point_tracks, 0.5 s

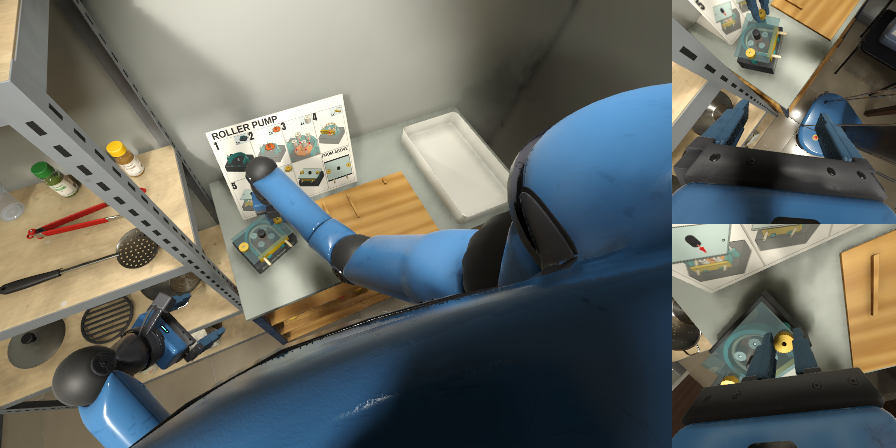R -177 -18 930, 0 47 88, 98 -19 11, 26. L -282 194 640, 27 -6 96, 75 64 -17, 94. Camera 912, 0 -47 -88
0: (269.0, 195.2, 0.824)
1: (268.7, 218.6, 0.927)
2: (284.0, 215.7, 0.932)
10: (150.6, 341.4, 0.525)
11: (218.1, 335.4, 0.631)
12: (180.7, 297.8, 0.650)

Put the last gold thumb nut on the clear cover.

0: (269.2, 195.6, 0.825)
1: (274.9, 215.0, 0.935)
2: (278.4, 219.7, 0.927)
10: (150.8, 341.3, 0.525)
11: (218.2, 335.3, 0.631)
12: (180.8, 297.7, 0.650)
